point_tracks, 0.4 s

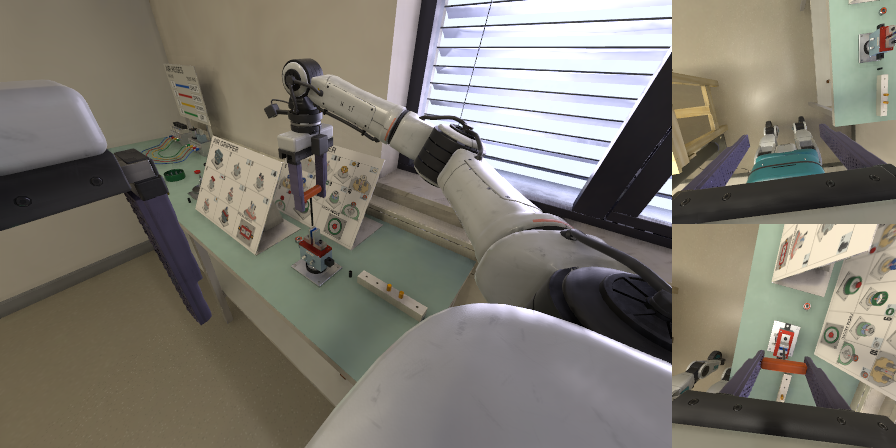R -62 -62 623, 0 82 58, 58 -47 67, 71. L -163 100 169, 0 82 58, 64 -44 63, 128. Base. Head -50 35. Camera 542, 0 -82 -57
0: (306.8, 149.9, 0.553)
1: (297.5, 205.6, 0.592)
2: (321.3, 190.6, 0.653)
10: (-75.8, 226.5, 0.100)
11: (199.8, 301.3, 0.216)
12: (-97.3, 494.3, 0.123)
base: (0.000, 0.000, 0.000)
head: (-0.872, 0.611)

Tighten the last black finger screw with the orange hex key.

0: (312.6, 151.8, 0.544)
1: (317.9, 208.9, 0.580)
2: (312.5, 192.5, 0.645)
10: (-75.7, 226.6, 0.100)
11: (199.8, 301.3, 0.216)
12: (-97.4, 494.4, 0.123)
